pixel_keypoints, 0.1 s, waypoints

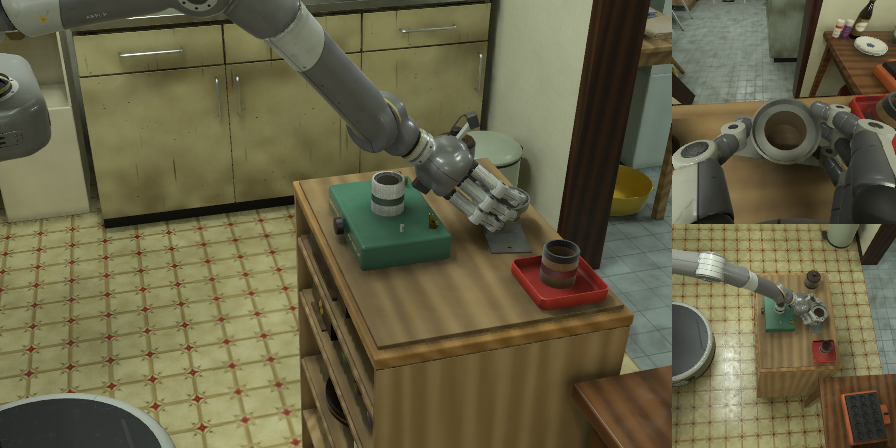R 293 -48 1514, 81 44 38, 12 51 -85, 86, tips 0 -53 176, 30 43 178, 0 56 178, -30 43 178. Camera 803, 0 -86 -51

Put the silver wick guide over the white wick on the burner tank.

R610412500653440496668476504t500522497i500491499m500481499r500492499
